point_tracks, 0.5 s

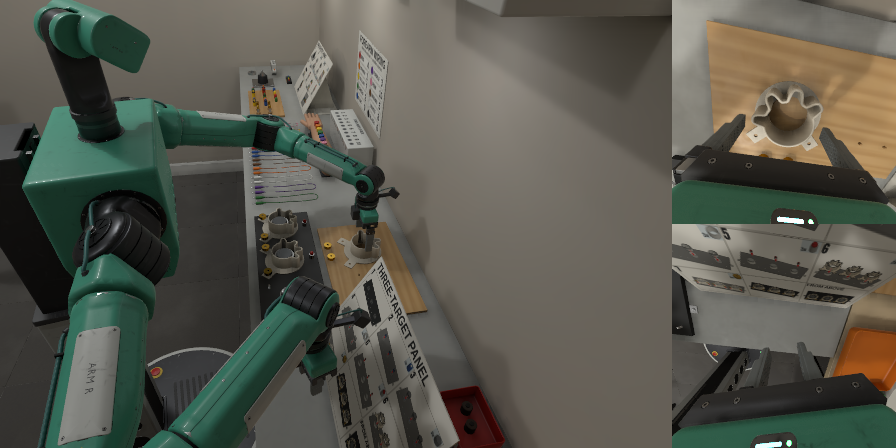R -48 287 764, -4 78 62, 48 56 -68, 38. L 88 36 1308, -4 78 63, 20 62 -76, 110. Base. Camera 900, 3 -78 -62
0: (309.4, 337.7, 0.689)
1: (302.8, 364.3, 0.784)
2: (316.4, 389.8, 0.745)
10: (365.8, 204.0, 1.233)
11: (367.8, 247.9, 1.259)
12: (357.8, 221.8, 1.358)
base: (0.000, 0.000, 0.000)

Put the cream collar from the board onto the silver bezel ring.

10: (364.7, 212.9, 1.257)
11: (366.8, 255.8, 1.283)
12: (357.0, 229.6, 1.381)
